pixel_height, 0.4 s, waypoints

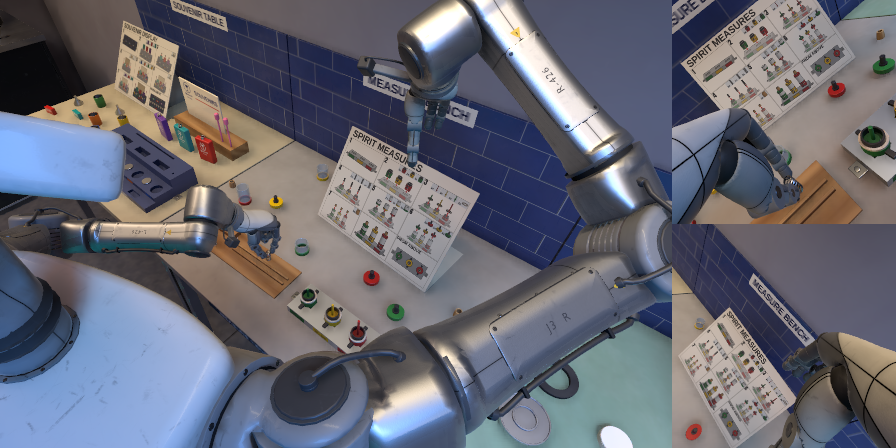R 144 392 590, 0 100 0, 35 0 93, 104, tips 9 -10 133, 25 112 135, 7 113 135, -11 113 131. L -167 762 645, 2 100 -2, -77 0 -64, 1, tips 16 -37 135, 17 -62 136, 7 -47 77, -11 -44 68. Base. Camera 892, 0 72 70, 100 -1 0

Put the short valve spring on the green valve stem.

R416138500500500500500t500500500 L302270138499501499499t500496499i500504499m500500501r500500500 B500500500
